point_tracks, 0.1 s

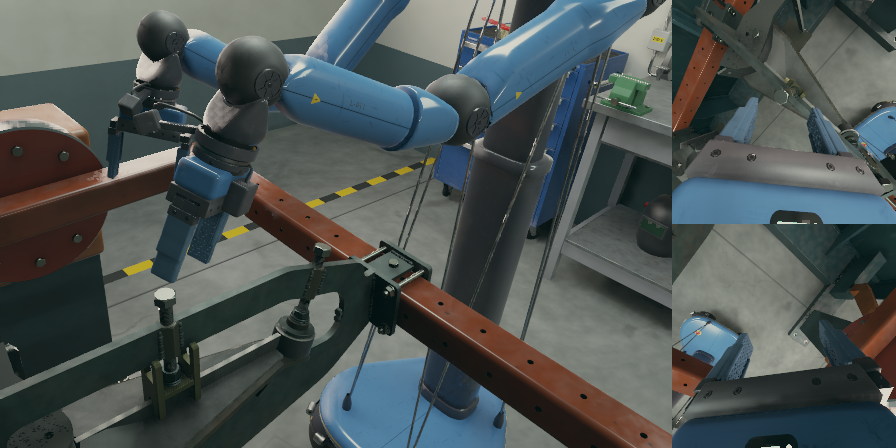R -311 -79 954, -23 90 36, -97 -20 -13, 94. L -174 39 667, -39 88 29, 25 -20 95, 70. Camera 1595, 9 -85 -51
0: (154.0, 103.4, 0.911)
1: (180.3, 182.1, 0.962)
2: (109.7, 167.7, 0.946)
10: (218.5, 162.8, 0.633)
11: (202.0, 248.0, 0.710)
12: (162.9, 268.1, 0.625)

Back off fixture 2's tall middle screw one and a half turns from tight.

0: (154.2, 103.3, 0.911)
1: (180.4, 182.0, 0.962)
2: (109.8, 167.6, 0.946)
10: (236.0, 141.5, 0.633)
11: (222.1, 227.0, 0.721)
12: (175.2, 249.4, 0.613)
